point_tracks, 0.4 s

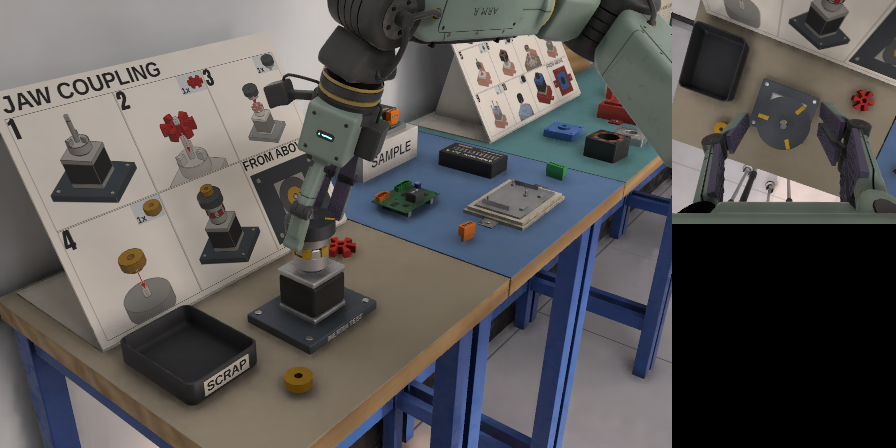R -27 -5 780, -26 81 52, 35 -42 84, 80. Camera 1322, -1 -89 -45
0: (339.2, 122.2, 0.718)
1: (292.7, 238.2, 0.738)
2: (326.9, 200.6, 0.822)

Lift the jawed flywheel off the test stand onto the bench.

0: (339.2, 121.3, 0.717)
1: (299.1, 230.4, 0.752)
2: (321.5, 205.7, 0.807)
